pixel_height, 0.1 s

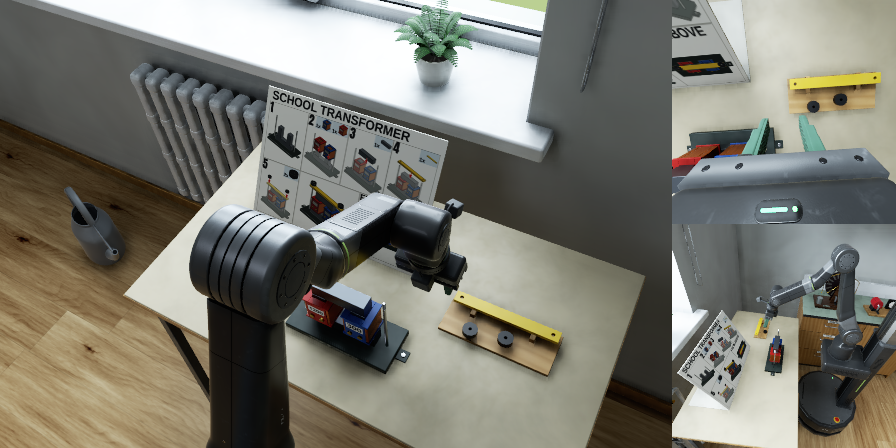R 87 959 641, 13 97 22, 87 0 -50, 42. Base. Camera 1110, -8 77 64, 100 10 0

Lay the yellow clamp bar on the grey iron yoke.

R442283146497519502500
